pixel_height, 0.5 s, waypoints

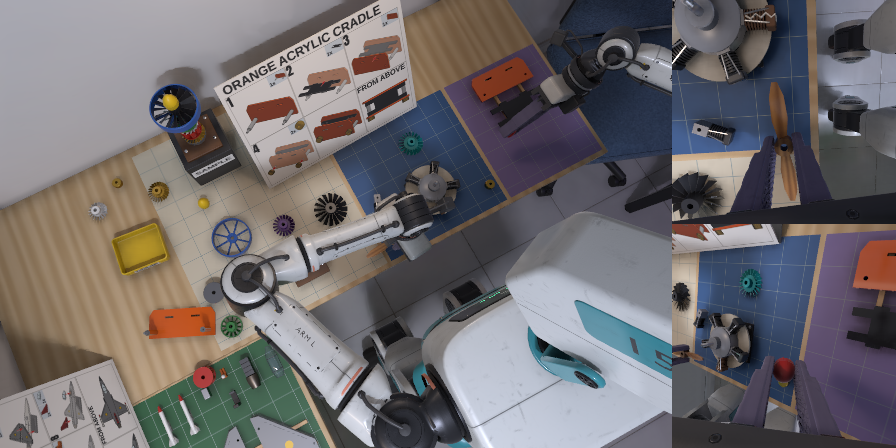R 388 997 412, -44 87 -23, 77 50 41, 25. L 135 1076 178, 0 100 0, 54 0 -84, 21. Base. Camera 1124, 0 98 19, 100 0 0

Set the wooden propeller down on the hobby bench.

R510128126500500500475 L392241015500500500479 B500500500
